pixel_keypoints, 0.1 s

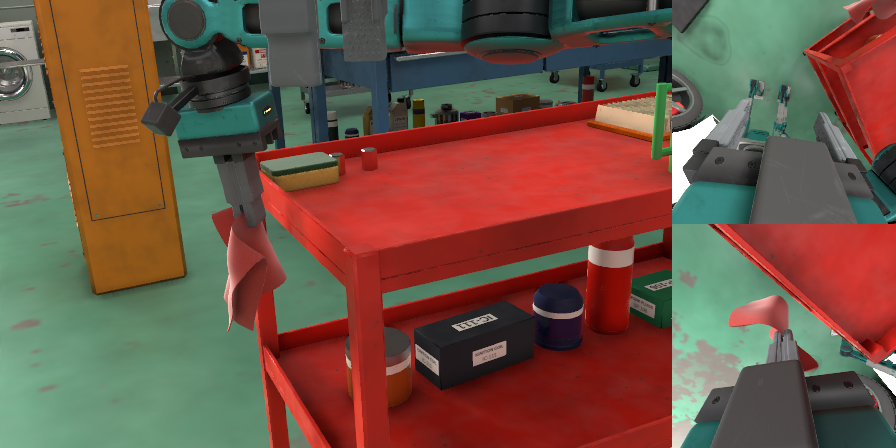R -93 -12 770, 19 91 37, 93 -4 -37, 2. L -2 -106 443, 7 94 33, 40 -33 85, 94. Camera 1094, -7 -94 -33

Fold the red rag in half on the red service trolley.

R386320500406482499420481501
